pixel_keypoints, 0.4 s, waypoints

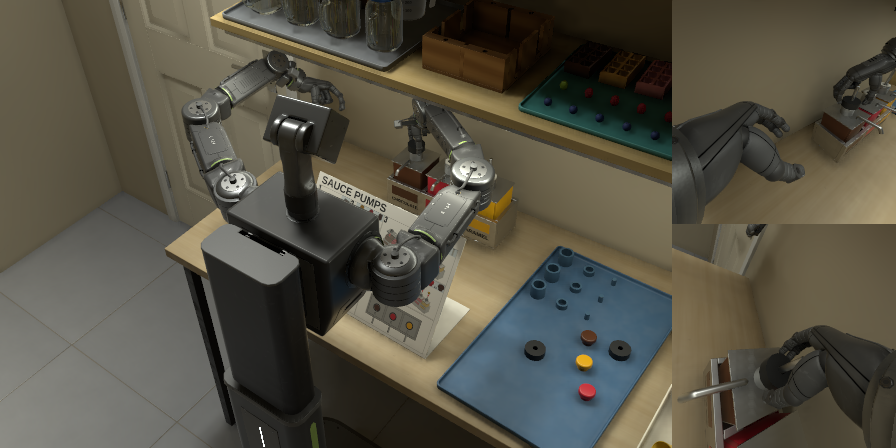R 216 -214 2023, 7 75 65, -11 -64 76, 53, tips 13 6 104, 20 72 105, 5 72 105, -8 34 55, -18 33 50. L -10 -314 2094, 44 89 11, -80 44 -42, 49, tips 13 -8 104, 20 -70 106, 5 -70 106, -8 -34 55, -18 -33 50. Base. Camera 1391, -6 -75 -66

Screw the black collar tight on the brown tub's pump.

R579323500590388502569369500t500500500i500500500m500500500r500500499l500501499 L476271500486336501504324500t500501500i500500500m500500500l500500500 B500500500
